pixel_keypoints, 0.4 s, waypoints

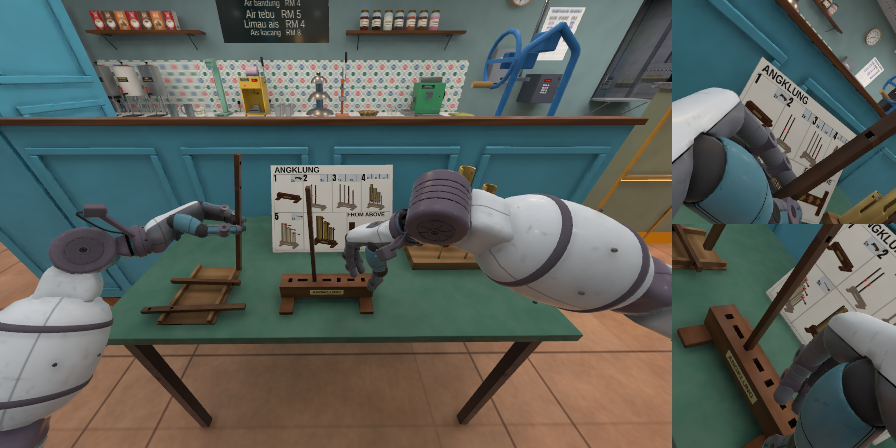R 63 119 512, 0 84 54, -57 -44 69, 32, tips 21 32 153, 30 84 154, 6 84 154. L -238 3 532, 97 17 17, 4 58 -81, 8, tips 22 -43 153, 29 -72 154, 6 -71 155. Base. Head 0 33. Camera 517, 0 -84 -55

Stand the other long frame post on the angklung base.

R530512500t500500500i500500500m500500500 L374508504427511486428503474t501483494i500510496m501507497 B501500500
